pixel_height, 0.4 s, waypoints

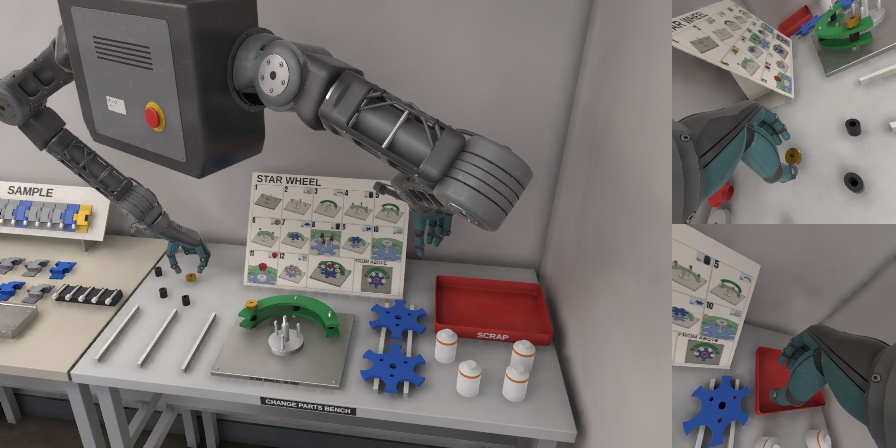R 201 649 1103, 0 100 0, 60 0 80, 40, tips 15 19 125, 24 74 125, 6 74 125, -10 40 66. L -394 831 1294, 0 100 0, -98 0 -20, 40, tips 15 -19 124, 24 -74 125, 6 -75 125, -10 -40 66. Base. Camera 860, 0 48 88, 100 0 0

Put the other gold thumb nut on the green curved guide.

R427244211t500500500i500500500m500501500r500500500 L190274005500500499489t500495500i500508500m500506500r500500500 B500500500
